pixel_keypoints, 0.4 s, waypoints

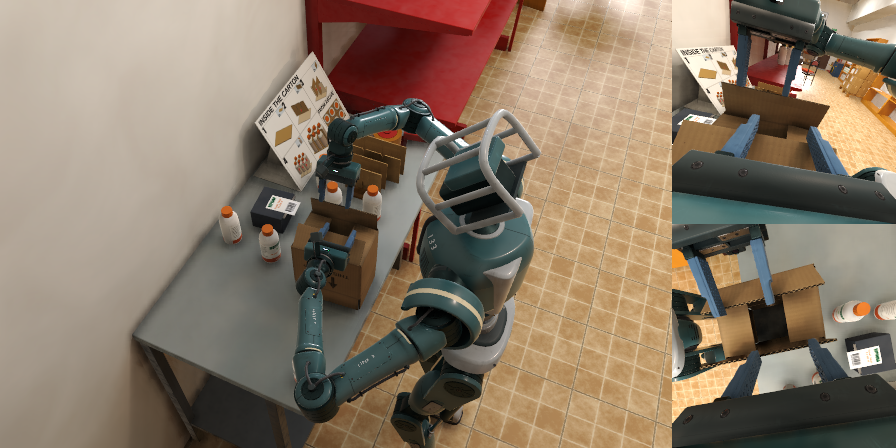R -3 -65 1671, -9 81 57, -94 -26 22, 65. L 10 21 1631, 34 -59 73, 94 26 -22, 66. Base. Camera 2432, -1 -63 -78

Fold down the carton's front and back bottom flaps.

R501414502512477500481464501 L487552501519517501486504502
